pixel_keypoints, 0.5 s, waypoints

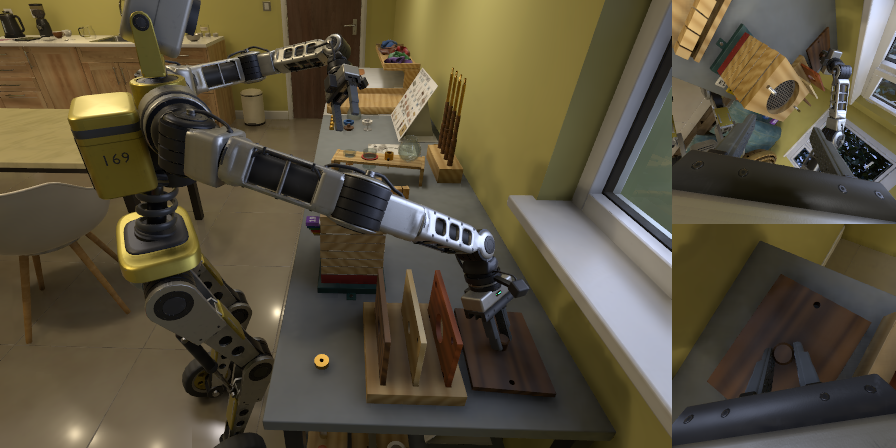R 339 236 759, 32 93 16, -77 35 -53, 27. L 27 -272 955, 12 97 -23, 45 -25 -86, 75. Base. Camera 653, 0 -84 -55

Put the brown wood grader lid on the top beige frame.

R655482396674568390668575407 L504281500 B500500500
